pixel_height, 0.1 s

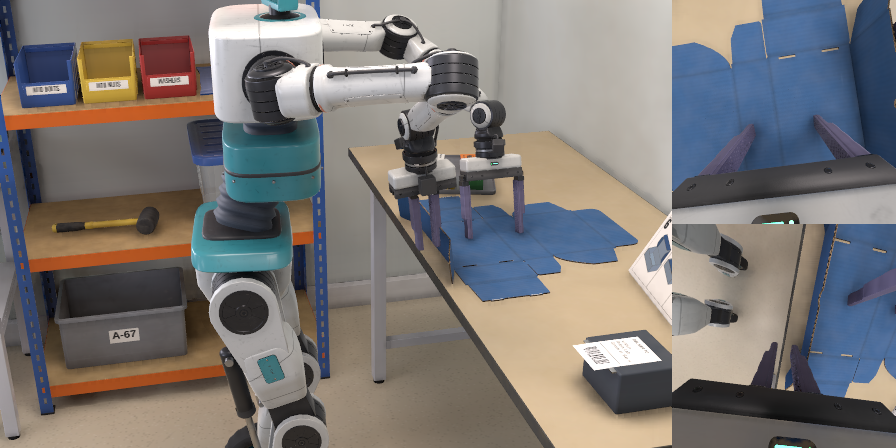R 174 796 1748, 10 99 3, 97 -11 22, 24. L 337 840 1899, 6 96 -26, -98 0 -22, 108. Base. Camera 857, -1 40 92, 100 2 0

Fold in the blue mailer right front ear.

R427254050498500511529 L492234005500501500501 B500500500
